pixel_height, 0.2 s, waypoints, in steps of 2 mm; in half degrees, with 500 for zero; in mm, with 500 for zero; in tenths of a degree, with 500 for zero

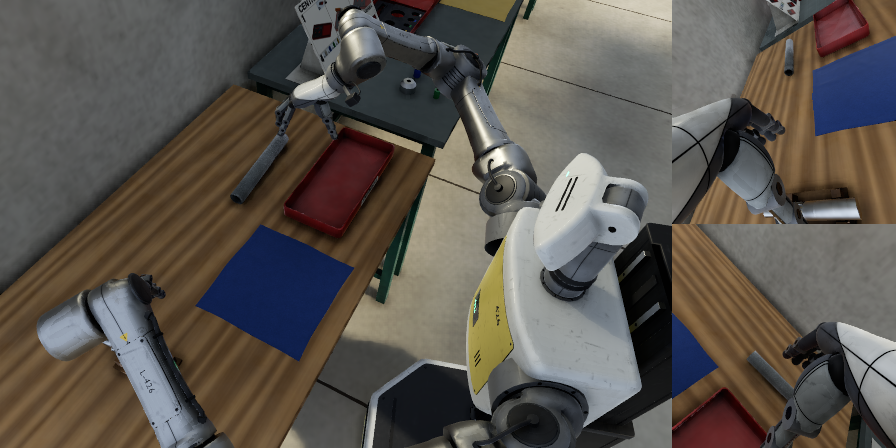R -28 734 847, 0 100 0, -98 0 17, 104, tips 9 -10 133, 25 112 135, 7 113 135, -11 113 131. L -311 831 411, 0 100 1, -2 1 -100, 104, tips 9 10 133, 25 -112 135, 6 -113 135, -11 -113 131. Base. Camera 1803, 4 78 62, 100 -5 0

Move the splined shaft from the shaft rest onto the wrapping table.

L144324483500513500500
